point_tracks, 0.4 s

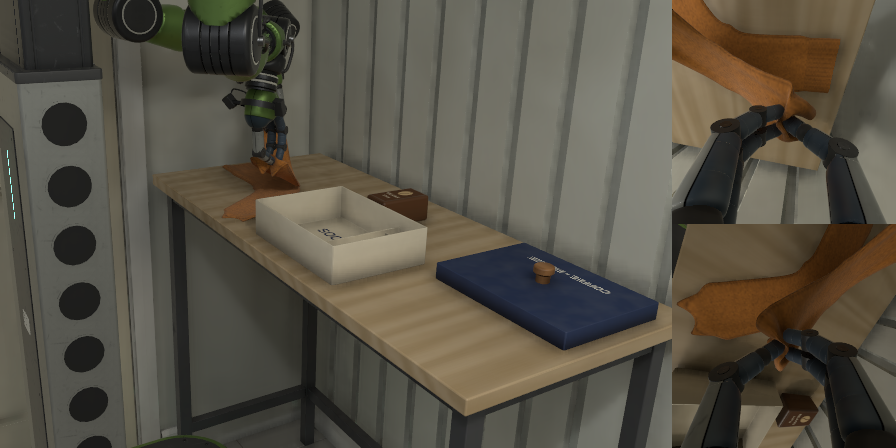R -126 -133 1519, 11 77 63, 37 -62 69, 0, tips 0 -8 143, 12 8 145, -12 7 145. L -151 -225 1765, 5 97 22, -54 -16 83, 0, tips 0 7 143, 12 -8 145, -12 -8 145. Base. Camera 497, 3 -94 -34
0: (260.5, 102.8, 1.443)
1: (268.6, 158.4, 1.512)
2: (272.9, 152.7, 1.526)
3: (0.000, -0.008, 0.143)
4: (0.012, 0.008, 0.145)
5: (-0.012, 0.007, 0.145)
10: (265.2, 71.2, 1.739)
11: (267.1, 124.3, 1.773)
12: (271.2, 124.8, 1.757)
13: (0.000, 0.007, 0.143)
14: (0.012, -0.008, 0.145)
15: (-0.012, -0.008, 0.145)
base: (0.000, 0.000, 0.000)

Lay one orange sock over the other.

0: (253.9, 115.3, 1.452)
1: (258.9, 173.3, 1.510)
2: (263.4, 168.3, 1.525)
3: (0.000, -0.006, 0.142)
4: (0.012, 0.006, 0.144)
5: (-0.012, 0.006, 0.145)
10: (257.1, 85.3, 1.733)
11: (257.6, 137.9, 1.773)
12: (261.8, 138.9, 1.757)
13: (0.000, 0.005, 0.142)
14: (0.012, -0.006, 0.144)
15: (-0.012, -0.005, 0.144)
